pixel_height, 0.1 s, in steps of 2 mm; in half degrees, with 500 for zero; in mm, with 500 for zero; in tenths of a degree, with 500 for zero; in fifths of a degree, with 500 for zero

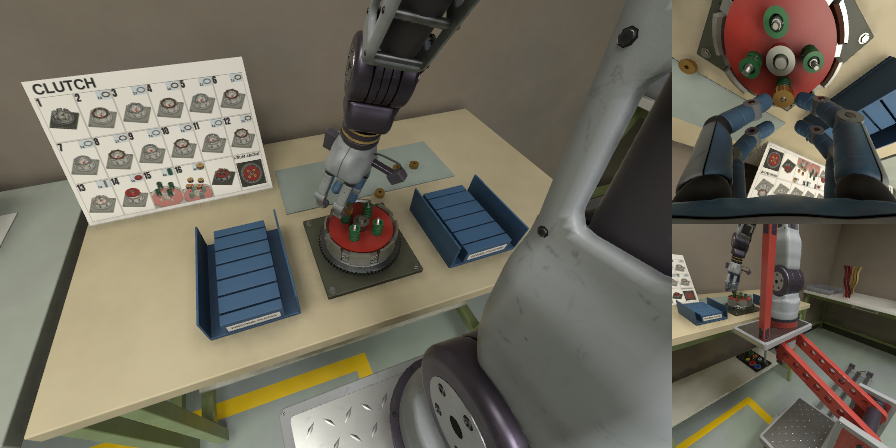R 6 393 403, -19 97 12, -50 0 -86, 25, tips 18 -20 147, 18 21 147, -18 20 146, -18 -20 146. Base. Head -19 49. Camera 1374, 0 76 65, 100 0 0

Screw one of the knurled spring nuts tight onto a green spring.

R337201489500467501481t500505500i500494500m500496501r500504501 B500500500
